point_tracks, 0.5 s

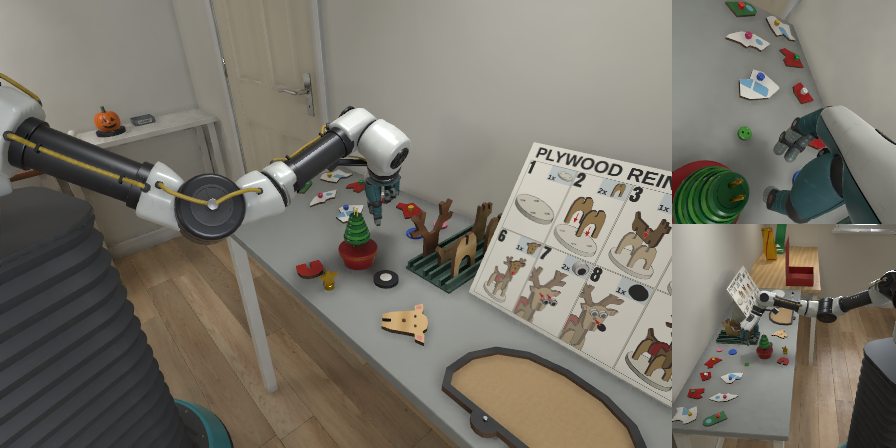R 91 -23 882, 10 85 52, 0 -52 85, 34, tips 15 22 125, 24 71 125, 7 71 125, -10 40 66, -21 39 59. Base. Camera 1297, -8 -87 -50
0: (372.9, 163.1, 0.820)
1: (376.5, 219.0, 0.859)
2: (374.5, 207.0, 0.905)
3: (0.015, 0.022, 0.125)
4: (0.024, 0.071, 0.125)
5: (0.007, 0.071, 0.125)
6: (-0.010, 0.040, 0.066)
7: (-0.021, 0.039, 0.059)
base: (0.000, 0.000, 0.000)

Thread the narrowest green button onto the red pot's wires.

0: (356.9, 174.4, 0.907)
1: (362.3, 225.1, 0.943)
2: (357.3, 214.7, 0.990)
4: (0.024, 0.070, 0.125)
7: (-0.022, 0.039, 0.059)
